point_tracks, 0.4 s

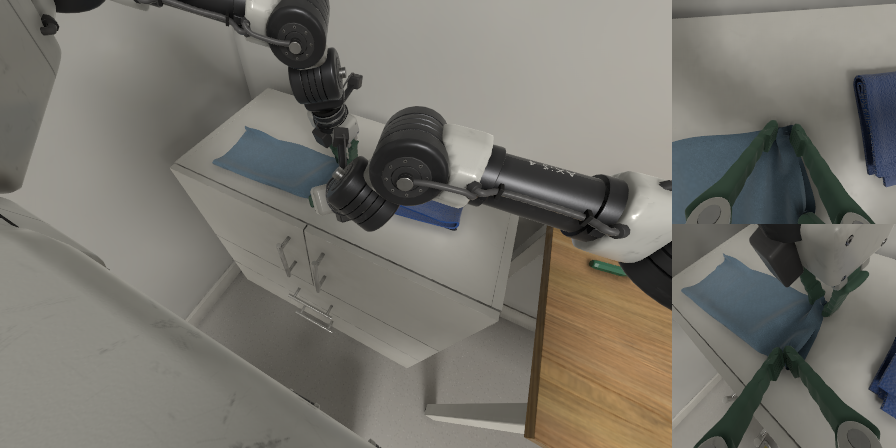R -21 -65 586, -23 -11 97, 94 -27 19, 1. L 26 -159 660, 23 31 92, 73 58 -37, 20. Camera 1275, 0 -56 -83
0: (338.9, 193.6, 0.469)
1: (321.2, 194.8, 0.584)
2: (330.1, 192.4, 0.588)
10: (334.4, 127.6, 0.549)
11: (351.7, 162.8, 0.652)
12: (339.6, 154.8, 0.667)

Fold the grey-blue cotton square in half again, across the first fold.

0: (338.9, 193.5, 0.470)
1: (320.4, 194.9, 0.584)
2: (331.0, 192.1, 0.589)
10: (331.7, 128.0, 0.557)
11: (347.4, 161.8, 0.662)
12: (338.9, 156.3, 0.673)
